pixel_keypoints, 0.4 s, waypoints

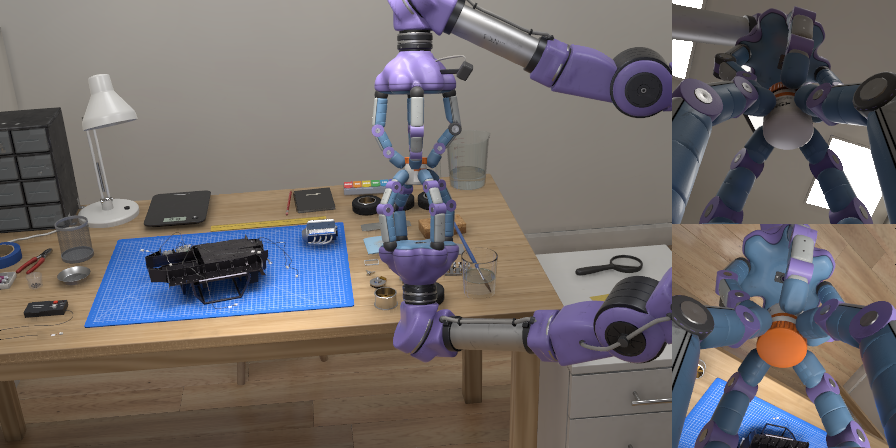R 136 -113 1556, 2 99 13, -100 1 4, 32, tips 0 -27 179, 25 2 178, -2 25 179, -27 -2 179. L 140 -76 1561, -3 -100 -9, -46 -7 89, 29, tips 0 25 178, 22 -1 178, -3 -24 178, -28 0 179. Camera 1010, -6 -91 -42

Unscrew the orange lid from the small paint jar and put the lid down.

R578294500586398509571401492t500513494i483496492m501483491r520503489 L580536499574432495585432503t499488494i483495491m504519490r517504492
